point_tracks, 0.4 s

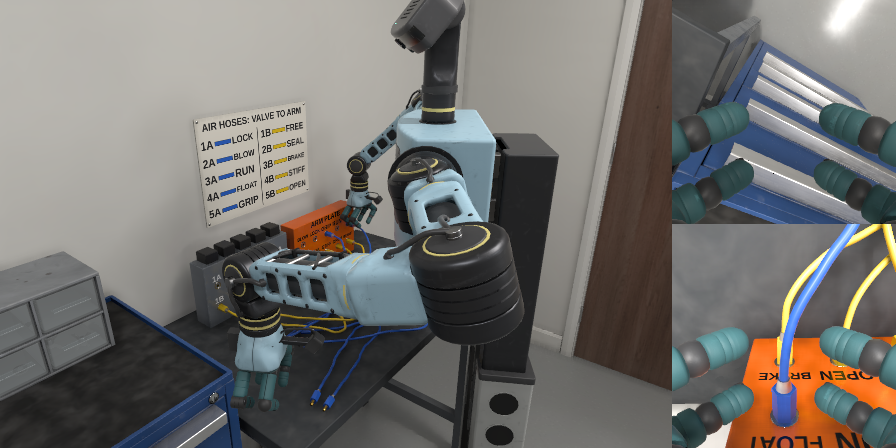R 79 9 1625, 2 93 37, -64 30 -71, 34, tips 19 -25 110, 19 25 110, -19 25 109, -19 -25 110. L -105 269 730, 2 93 37, -16 37 -91, 33, tips 19 25 110, 19 -25 110, -19 -25 110, -19 25 109. Base. Camera 1549, -2 -93 -37
0: (358.2, 192.2, 1.581)
1: (363.1, 223.4, 1.644)
2: (353.4, 228.2, 1.606)
3: (0.019, -0.025, 0.110)
4: (0.019, 0.025, 0.110)
5: (-0.019, 0.025, 0.109)
6: (-0.019, -0.025, 0.110)
10: (260.2, 333.0, 0.685)
11: (261.2, 411.8, 0.705)
12: (271.4, 387.0, 0.754)
13: (0.019, 0.025, 0.110)
14: (0.019, -0.025, 0.110)
15: (-0.019, -0.025, 0.110)
16: (-0.019, 0.025, 0.109)
base: (0.000, 0.000, 0.000)

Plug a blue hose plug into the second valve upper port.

0: (355.1, 189.7, 1.503)
1: (359.5, 222.3, 1.569)
2: (351.3, 227.9, 1.526)
3: (0.019, -0.026, 0.110)
4: (0.019, 0.025, 0.109)
5: (-0.019, 0.025, 0.110)
6: (-0.019, -0.025, 0.109)
10: (260.9, 333.5, 0.683)
11: (261.8, 412.4, 0.704)
12: (272.1, 387.4, 0.753)
16: (-0.019, 0.025, 0.110)
